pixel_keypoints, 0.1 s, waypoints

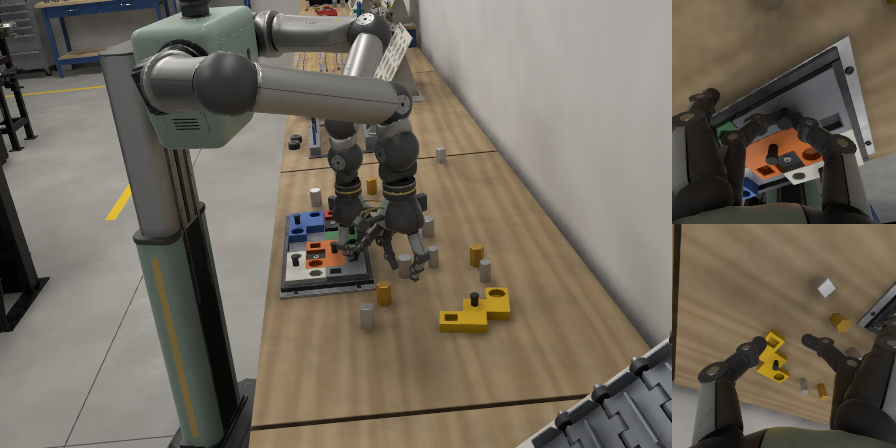R 127 80 1259, 10 90 43, -56 -31 77, 40, tips 0 -30 145, 23 102 129, 0 28 146, -23 99 133. L 42 65 1558, 9 90 43, -53 41 -74, 8, tips 0 15 144, 23 -77 145, 0 -11 146, -23 -89 140. Base. Camera 772, -9 -90 -42

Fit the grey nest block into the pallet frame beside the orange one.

R563475501577571500556554500t500500500i500499500m500500500r500504496 L513471500515543502519538498t500488495i500500500m500518492r500499499 B500500500
